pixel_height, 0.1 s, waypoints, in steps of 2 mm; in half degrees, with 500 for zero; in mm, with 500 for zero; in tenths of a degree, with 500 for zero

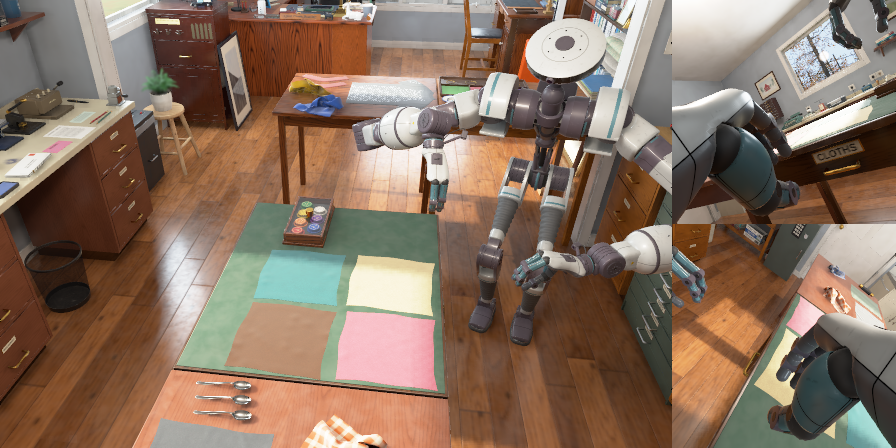R 320 864 1446, 0 100 0, -10 0 -99, 34, tips 21 31 153, 30 85 154, 6 85 154. L 565 1020 1237, -73 68 -8, 65 73 22, 34, tips 21 -31 153, 30 -85 155, 6 -85 155. Base. Camera 1849, 0 55 84, 100 0 0

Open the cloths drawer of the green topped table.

R435201492500500500501t500500500i500499500m500500500 L521283411500500500499t500500500i500500500 B500500500
